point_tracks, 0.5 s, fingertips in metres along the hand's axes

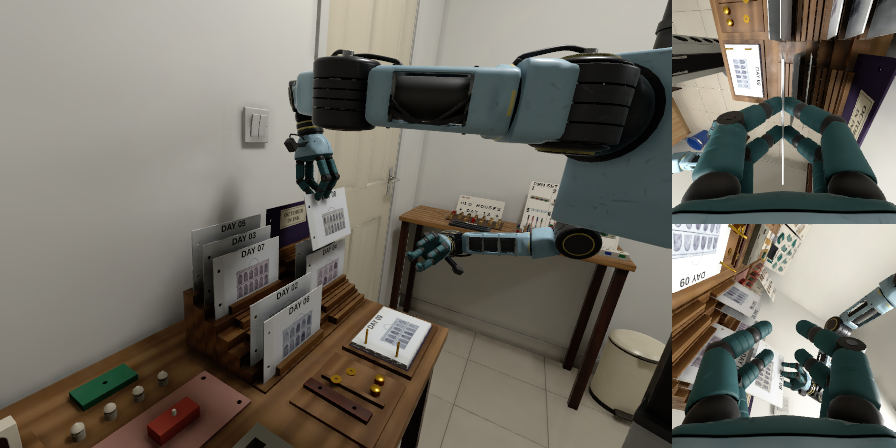R 210 77 805, -63 9 -77, 53 -67 -51, 24, tips 18 -20 131, 19 20 131, -19 20 131, -19 -20 131. L -39 -70 752, 13 98 16, -85 3 52, 0, tips 19 4 130, 19 -7 130, -19 -7 130, -19 4 130. Base. Camera 454, 8 -96 -28
0: (437.7, 246.6, 0.897)
1: (413.6, 259.3, 0.816)
2: (425.4, 248.3, 0.793)
3 thumb: (0.018, -0.020, 0.131)
4 index: (0.019, 0.020, 0.131)
5 middle: (-0.019, 0.020, 0.131)
6 ring: (-0.019, -0.020, 0.131)
10: (310.9, 140.5, 0.733)
11: (314.7, 193.4, 0.758)
12: (321.8, 192.7, 0.747)
13 thumb: (0.019, 0.004, 0.130)
14 index: (0.019, -0.007, 0.130)
15 middle: (-0.019, -0.007, 0.130)
16 ring: (-0.019, 0.004, 0.130)
base: (0.000, 0.000, 0.000)

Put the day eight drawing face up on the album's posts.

0: (437.6, 245.5, 0.897)
1: (413.8, 257.1, 0.814)
2: (425.9, 246.4, 0.792)
3 thumb: (0.018, -0.019, 0.131)
4 index: (0.019, 0.019, 0.132)
6 ring: (-0.019, -0.020, 0.132)
10: (334.4, 193.1, 0.715)
11: (362.7, 239.8, 0.703)
12: (369.1, 234.9, 0.692)
13 thumb: (0.019, -0.024, 0.110)
14 index: (0.019, 0.034, 0.093)
15 middle: (-0.019, 0.034, 0.094)
16 ring: (-0.019, -0.034, 0.094)
